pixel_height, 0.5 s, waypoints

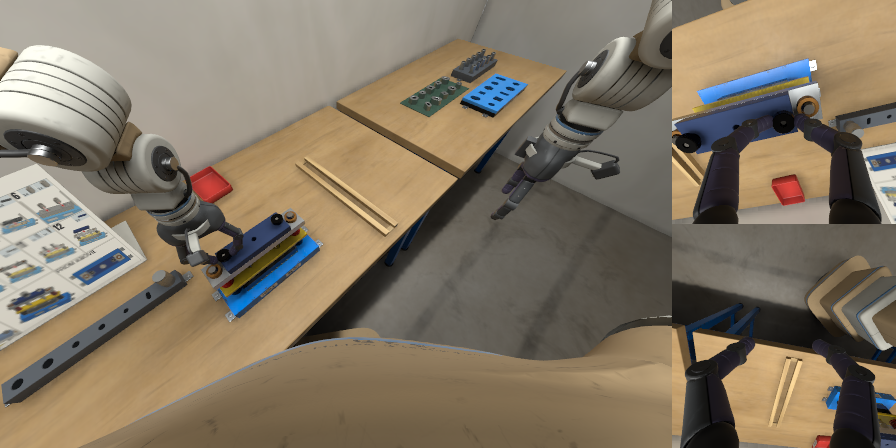R 347 362 297, 0 100 0, -59 0 -81, 68, tips 0 -43 146, 0 42 147. L -230 412 198, 0 100 0, -86 0 -52, 22, tips 0 19 145, 0 -19 146. Base. Head -9 56. Camera 597, 0 83 55, 100 0 0

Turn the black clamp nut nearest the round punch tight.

R502200235500500500499t500499500i500500500 L222253185500630500485t500486494i500523491 B500500499
